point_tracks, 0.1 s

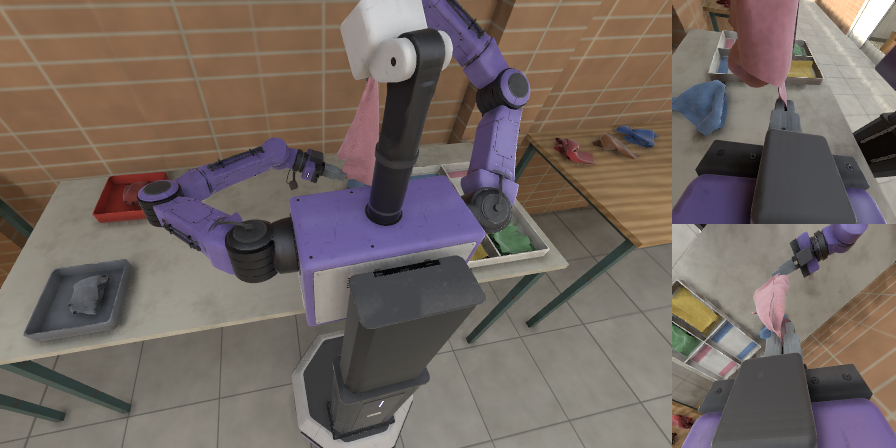R 95 -385 808, -26 69 67, -92 -40 5, 6. L 18 -153 972, 93 26 27, -2 76 -65, 2. Base. Camera 1667, 3 -65 -76
0: (389.0, 23.6, 0.727)
1: (376.2, 77.2, 0.807)
2: (366.9, 73.5, 0.809)
10: (304.3, 162.2, 0.940)
11: (340.8, 176.4, 0.965)
12: (340.8, 171.8, 0.979)
base: (0.000, 0.000, 0.000)

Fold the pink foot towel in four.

0: (390.6, 29.1, 0.727)
1: (377.7, 82.1, 0.807)
2: (369.0, 78.3, 0.811)
10: (299.9, 159.6, 0.921)
11: (335.8, 176.3, 0.954)
12: (335.8, 171.5, 0.969)
